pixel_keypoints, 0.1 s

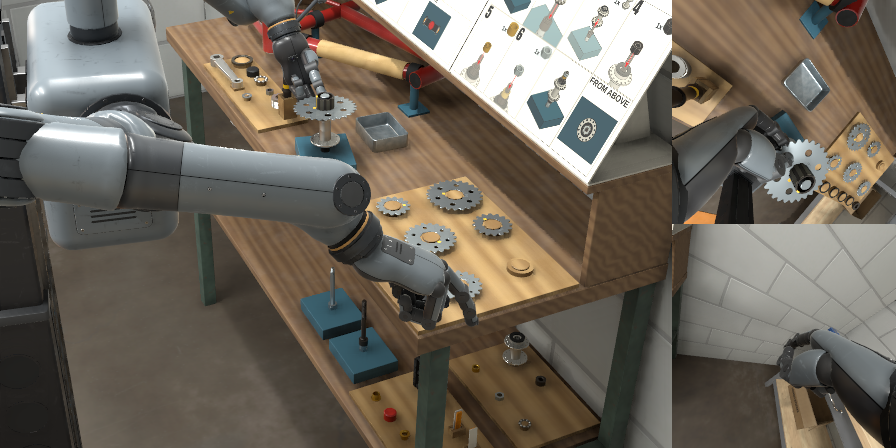R 96 118 1316, 9 83 55, 99 -1 -15, 0, tips 35 77 95, 30 110 121, 6 40 65, -13 38 60. L -28 -240 2107, 34 72 -61, -13 -60 -79, 0, tips 19 -42 120, 25 -59 124, 6 -55 123, -14 -43 56. Base. Camera 1094, 0 -83 -56

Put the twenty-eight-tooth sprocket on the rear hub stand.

R575523500t500500500i500499500m500500500r500500500 L464249500t499501500i500498500m500498500r500500500 B500500500
